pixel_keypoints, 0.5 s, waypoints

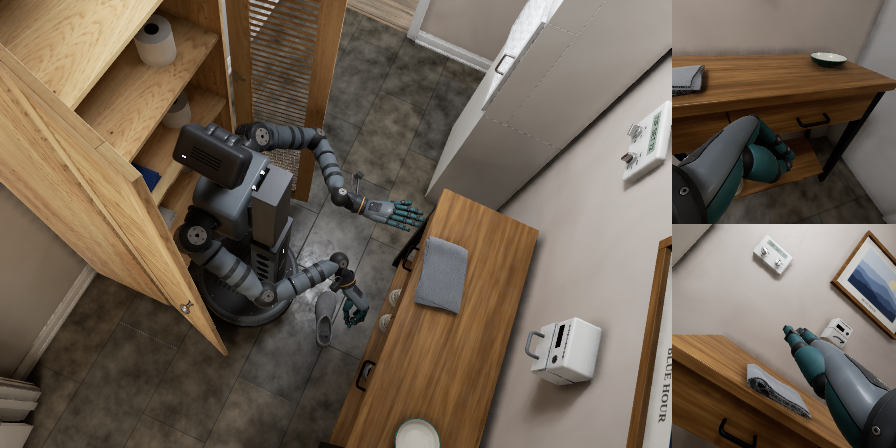R 215 -6 1672, 63 51 58, 70 -6 -71, 30, tips 56 104 74, 27 143 96, 4 153 102, -17 144 98, -40 123 85. L 45 327 1650, -30 83 46, -93 -37 6, 0, tips 13 -40 124, 22 -49 125, 5 -50 125, -13 -51 122, -27 -53 109. Camera 2402, 13 -37 -92

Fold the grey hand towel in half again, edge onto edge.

R542467500556496502570495498i500499501l500499500 L496623571472646569476651571t501497498i501498500m499501500r500499500l499499500
